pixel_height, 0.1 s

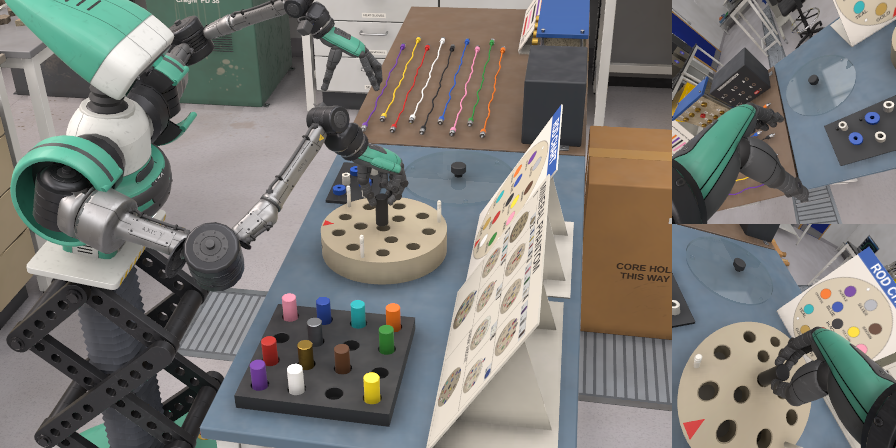R 41 925 1624, 0 100 0, 94 0 34, 18, tips 15 30 124, 24 63 125, 6 62 125, -10 43 56, -22 42 51. L -11 858 2028, 0 100 0, -100 0 7, 96, tips 15 12 123, 21 -106 124, 4 -106 125, -13 -107 122, -28 -104 102. Base. Camera 1039, -3 52 86, 100 5 0

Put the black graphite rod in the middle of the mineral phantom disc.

R382198111500500500485t501513496i499495499m500493497r500500500l500500500 B500500500
